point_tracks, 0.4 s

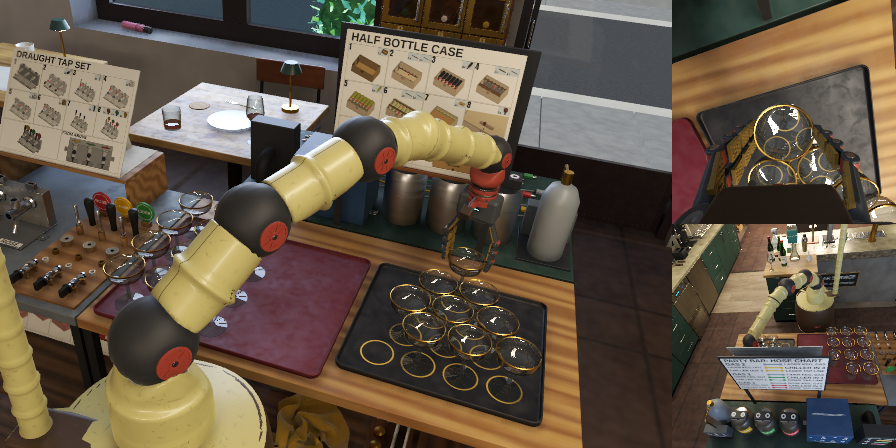R 318 81 1405, -7 84 54, 84 34 -42, 89. Camera 944, 7 -84 -54
0: (476.2, 214.6, 1.340)
1: (445.5, 248.5, 1.428)
2: (487.6, 264.9, 1.382)

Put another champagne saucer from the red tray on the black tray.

0: (474.8, 219.7, 1.341)
1: (445.1, 253.6, 1.427)
2: (485.2, 269.3, 1.384)
